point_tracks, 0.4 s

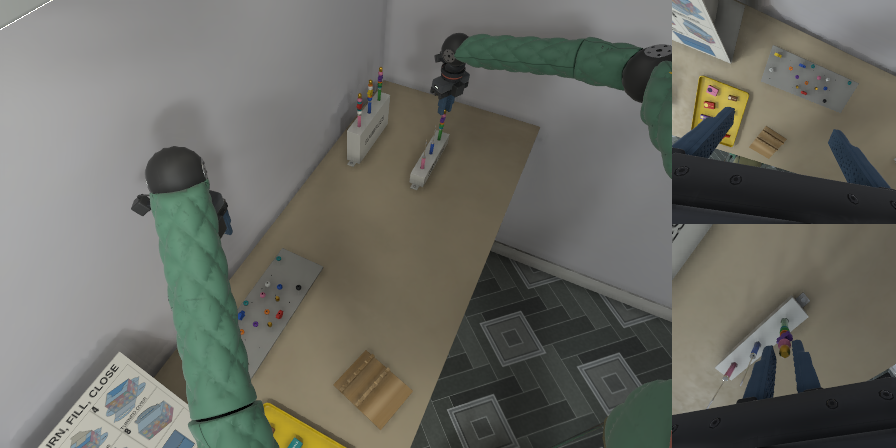R 346 -366 1458, 2 60 80, 84 -44 31, 20. L -230 55 845, 2 60 80, 33 -76 56, 110. Base. Camera 1123, -2 -60 -80
0: (450.7, 75.5, 1.362)
1: (438.9, 110.2, 1.452)
2: (448.6, 105.6, 1.464)
10: (192.3, 212.2, 0.749)
11: (226.4, 226.0, 0.881)
12: (192.0, 282.0, 0.808)
base: (0.000, 0.000, 0.000)

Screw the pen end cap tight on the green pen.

0: (450.9, 75.5, 1.362)
1: (440.6, 109.5, 1.454)
2: (447.4, 106.3, 1.463)
10: (192.3, 212.1, 0.749)
11: (226.4, 225.9, 0.881)
12: (192.1, 281.9, 0.808)
